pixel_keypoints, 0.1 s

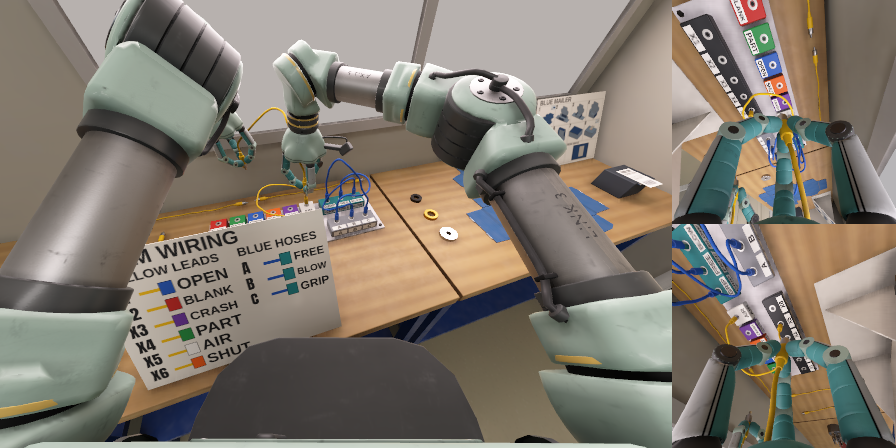R -76 -96 555, -8 64 77, -59 59 -55, 7, tips 0 -13 143, 9 5 143, -10 5 142. L -254 -174 609, 11 55 82, -53 -67 52, 7, tips 0 12 144, 9 -6 143, -10 -5 143. Base. Head 0 46. Camera 577, 1 -69 -72

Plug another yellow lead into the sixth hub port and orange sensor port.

R471375499476435505466446493t500525483i474482477m525481477 L385340498406396505411409491t500474483i472519475m528519474 B500499500
